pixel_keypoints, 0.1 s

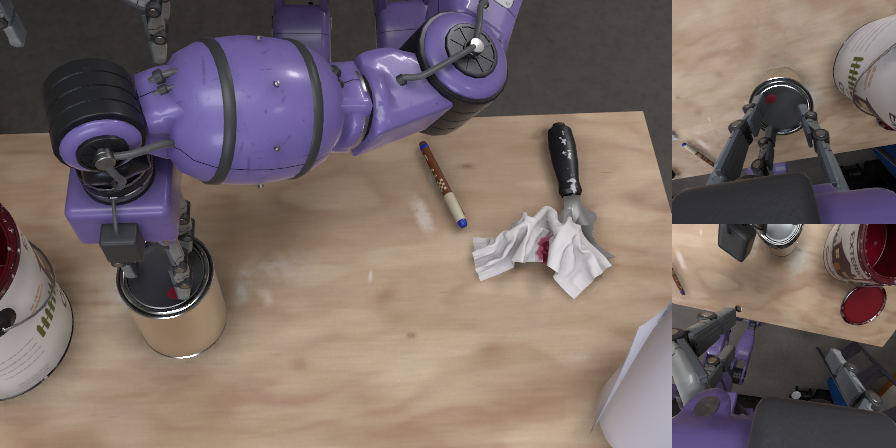R -243 -185 820, 0 49 87, -100 4 -2, 128. L -187 37 856, 0 49 87, -100 4 -2, 43. Camera 1776, 0 -49 -87

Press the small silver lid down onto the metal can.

R220109500 L297466506292556505352553505
